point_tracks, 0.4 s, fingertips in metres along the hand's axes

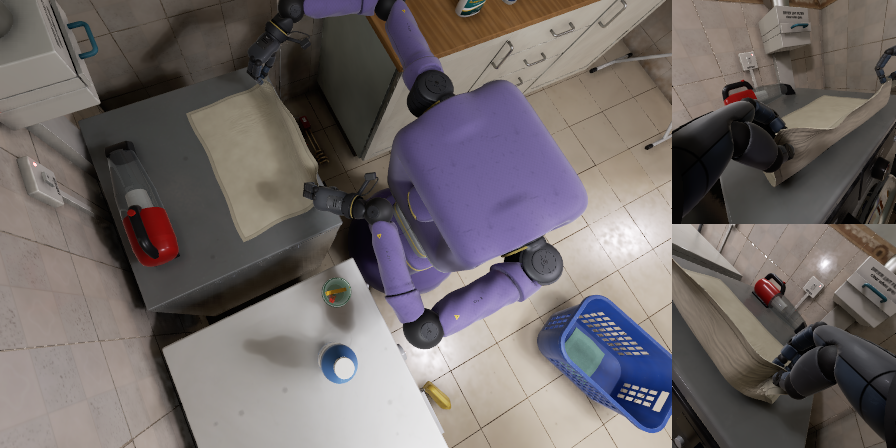R -222 -427 1034, -30 50 81, -63 54 -56, 0, tips 16 33 104, 26 45 106, 7 45 106. L -53 -95 959, -38 -28 88, 92 1 40, 0, tips 18 -38 103, 26 -52 106, 7 -52 106. Camera 990, 12 -27 -96
0: (264.7, 39.0, 0.937)
1: (261.5, 75.8, 1.040)
2: (256.4, 77.9, 1.029)
3 thumb: (0.016, 0.033, 0.104)
4 index: (0.026, 0.045, 0.106)
5 middle: (0.007, 0.045, 0.106)
10: (332.0, 197.5, 0.854)
11: (318.9, 188.0, 0.963)
12: (311.9, 187.6, 0.955)
13 thumb: (0.018, -0.038, 0.103)
14 index: (0.026, -0.052, 0.106)
15 middle: (0.007, -0.052, 0.106)

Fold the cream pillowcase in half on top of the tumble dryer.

0: (243.0, 39.9, 0.901)
1: (245.8, 75.9, 1.010)
2: (240.0, 78.4, 1.001)
3 thumb: (0.021, 0.062, 0.089)
4 index: (0.026, 0.024, 0.093)
5 middle: (0.007, 0.033, 0.100)
10: (310.9, 206.3, 0.822)
11: (304.7, 191.8, 0.932)
12: (297.2, 192.1, 0.926)
13 thumb: (0.020, -0.056, 0.094)
14 index: (0.026, -0.037, 0.099)
15 middle: (0.007, -0.044, 0.103)
